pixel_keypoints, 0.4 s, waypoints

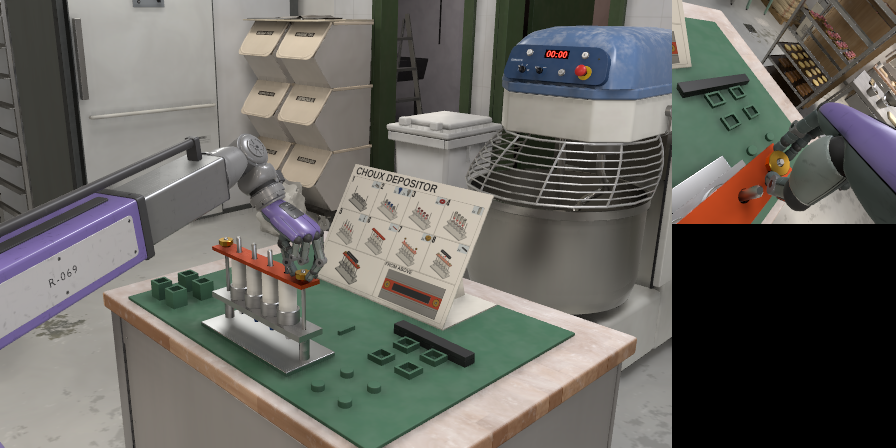R -60 85 1256, -1 96 30, 88 15 -44, 23, tips 16 28 122, 23 67 123, 6 66 122, -8 28 66, -16 31 57. Base. Camera 1550, 0 -95 -30

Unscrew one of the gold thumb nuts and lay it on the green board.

R465474500459571488473567512t500515496i499494499m500494498r500500497l501500500 B500500500
